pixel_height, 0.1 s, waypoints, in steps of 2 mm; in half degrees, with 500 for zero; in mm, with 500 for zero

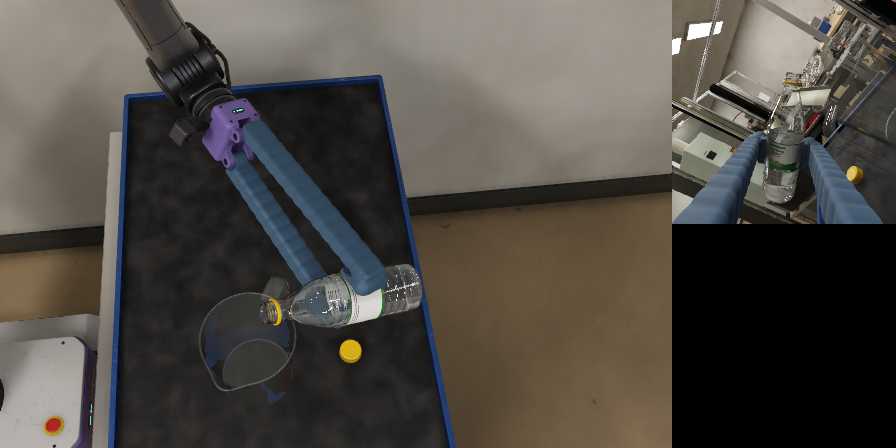R 34 784 349, 58 10 -81, -35 93 -13, 59. Camera 1897, 2 87 50, 100 -2 0

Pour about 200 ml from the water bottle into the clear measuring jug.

R354285562508500478491
